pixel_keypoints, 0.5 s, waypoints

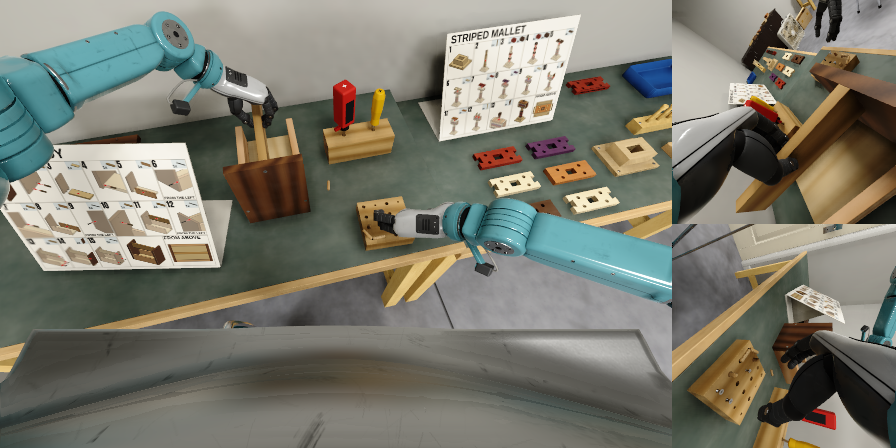R 141 -15 625, -4 -21 98, -100 5 -3, 72, tips 15 3 124, 21 90 125, 4 91 126. L -176 -229 656, -4 32 94, -98 17 -10, 11, tips 16 -35 123, 21 -61 125, 4 -62 124. Base. Head 0 62. Camera 1475, 0 -47 -88

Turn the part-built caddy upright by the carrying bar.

R582508499586486499543490499t500501500i500500500m500499500 L413397277418405328429402327t505462478i498528487m501515493
